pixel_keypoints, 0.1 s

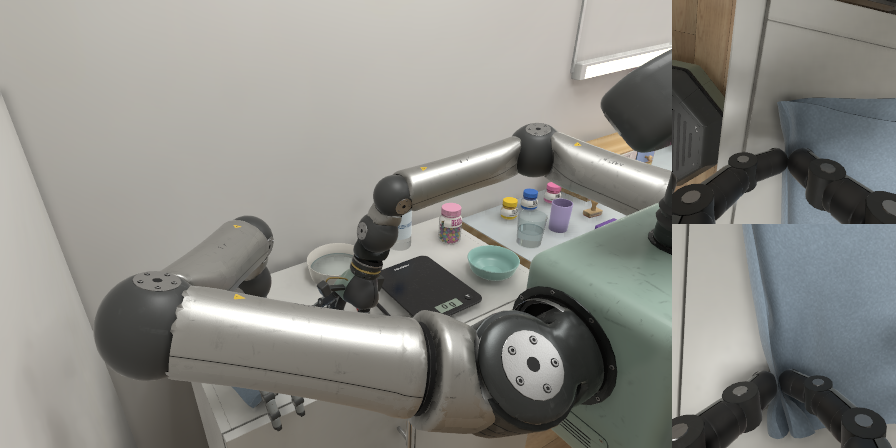R 14 224 994, -27 90 35, -58 -44 68, 0, tips 0 -13 145, 23 87 141, 0 4 148, -23 87 141. L -126 295 886, 6 87 48, -59 -36 72, 0, tips 0 12 143, 23 -78 145, 0 -5 144, -23 -78 145. Camera 1510, -5 -87 -49

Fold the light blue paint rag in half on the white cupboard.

R523589500510669500504660500t500519491i500500500m500471482r500500500 L422667499428738499433748499t500486494i500500500m500520489r500500500
